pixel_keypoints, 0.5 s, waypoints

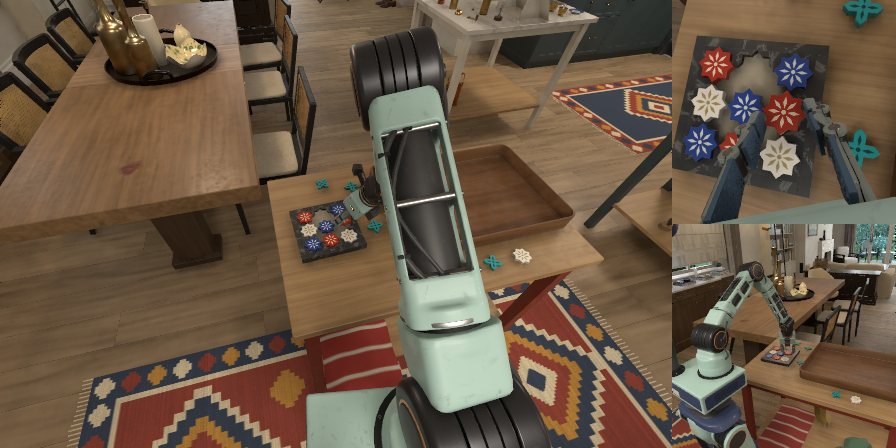R 31 -22 935, -31 27 91, 78 -48 41, 48. Base. Camera 762, 0 -65 -76

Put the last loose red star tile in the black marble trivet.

R524472508501498510516484505 B500500500
